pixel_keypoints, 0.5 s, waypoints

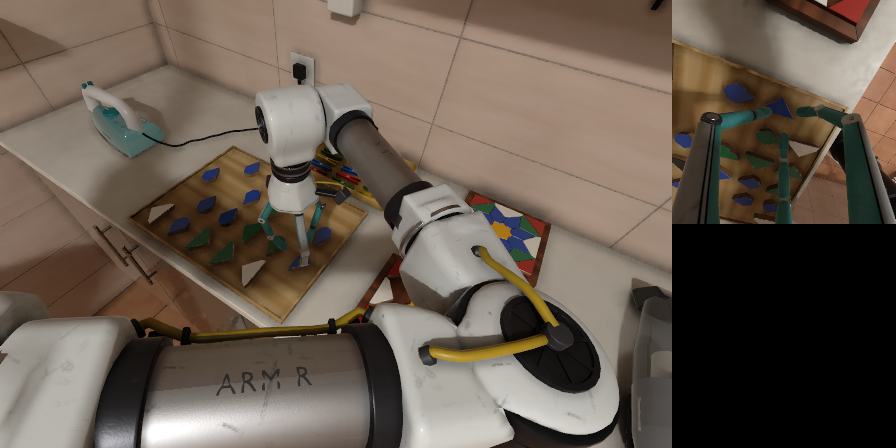R -77 49 640, -5 64 77, -66 55 -50, 44, tips 0 -29 199, 24 14 199, -24 14 200. Base. Camera 598, 5 -64 -76

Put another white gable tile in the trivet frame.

R353423577377472567362500564t500500500i499500500m500500500 B500500500
